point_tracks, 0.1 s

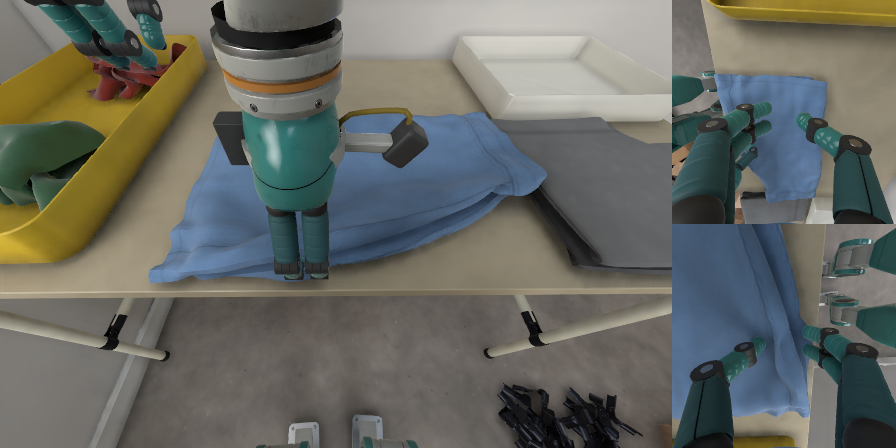R -27 13 250, 0 58 81, 1 81 -58, 41, tips 0 -29 146, 12 28 147, -12 28 147. L -171 -161 207, 0 58 81, -1 -81 58, 26, tips 0 22 145, 12 -21 146, -12 -21 147. Base. Head 0 54. Camera 248, 0 -58 -81
0: (293.7, 134.2, 0.153)
1: (311.0, 212.8, 0.268)
2: (307.9, 261.7, 0.233)
3: (0.000, -0.029, 0.146)
4: (0.012, 0.028, 0.147)
5: (-0.012, 0.028, 0.147)
10: (-39.1, -281.2, 0.109)
11: (149.2, 28.4, 0.220)
12: (123.9, 47.9, 0.193)
13: (0.000, 0.022, 0.145)
14: (0.012, -0.021, 0.146)
15: (-0.012, -0.021, 0.147)
base: (0.000, 0.000, 0.000)
head: (-0.001, 0.948)

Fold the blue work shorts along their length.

0: (295.7, 146.4, 0.161)
1: (311.6, 217.4, 0.276)
2: (308.6, 265.4, 0.241)
5: (-0.012, 0.029, 0.146)
10: (-39.0, -281.2, 0.109)
11: (149.3, 28.3, 0.220)
12: (123.8, 48.0, 0.193)
13: (0.000, 0.023, 0.146)
14: (0.012, -0.022, 0.146)
